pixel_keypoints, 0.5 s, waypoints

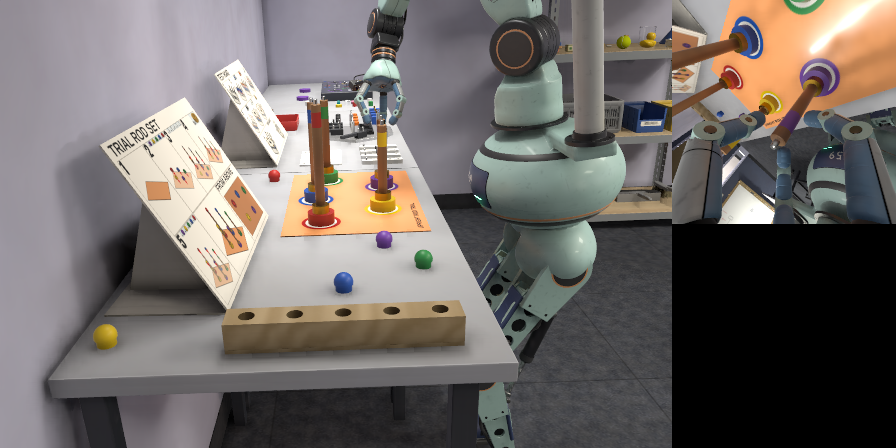R 106 -244 1403, -6 98 -20, 93 13 33, 51, tips 0 -33 147, 30 17 147, -29 17 147. Base. Camera 433, -4 -93 -35

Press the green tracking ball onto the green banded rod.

R546227460532294460557303459i498499500m501499500 B500500500
